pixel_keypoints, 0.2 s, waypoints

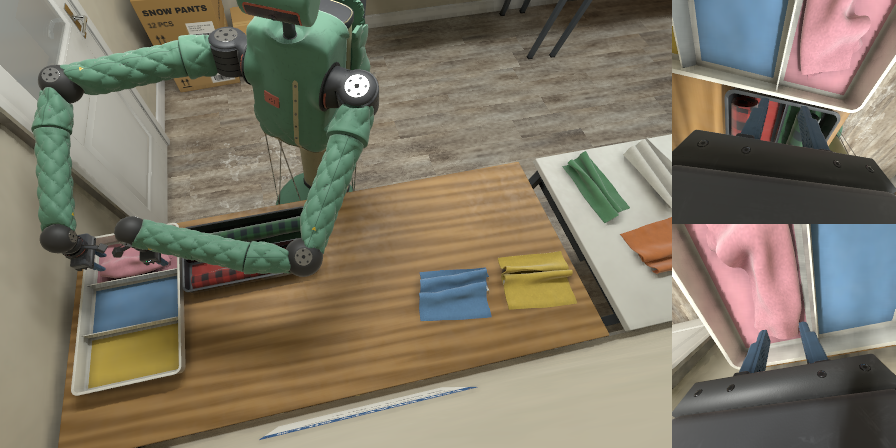R -826 133 1225, 0 43 90, 21 88 -42, 42. L -591 110 1196, 0 43 91, -22 -88 41, 42. Base. Camera 1272, 1 -43 -90

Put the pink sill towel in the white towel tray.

R243537500266544500265568500 L303522522321530520322554520 B500500500
